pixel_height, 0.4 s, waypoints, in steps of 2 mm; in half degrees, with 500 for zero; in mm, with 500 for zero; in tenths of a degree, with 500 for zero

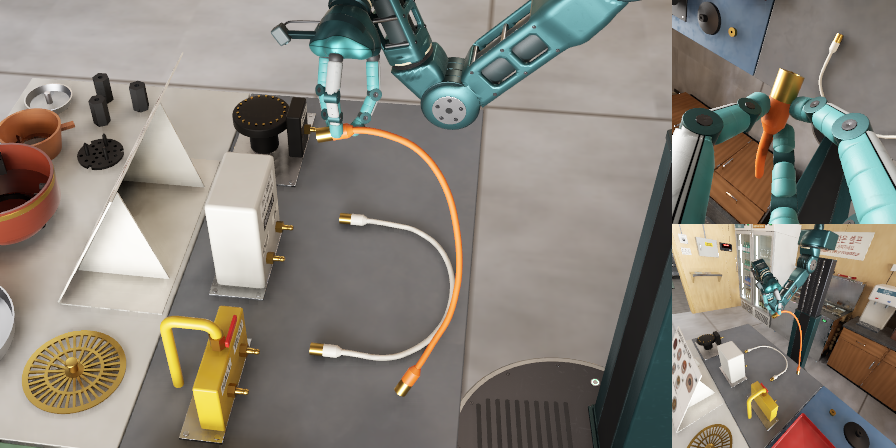R -16 831 1072, -7 87 -48, 31 48 82, 18, tips 0 -21 157, 12 7 156, -15 9 156. Base. Camera 2070, -2 69 72, 100 3 0

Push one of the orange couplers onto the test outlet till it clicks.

R341121620501499500485t500531483i485491492m513493494 B500500500
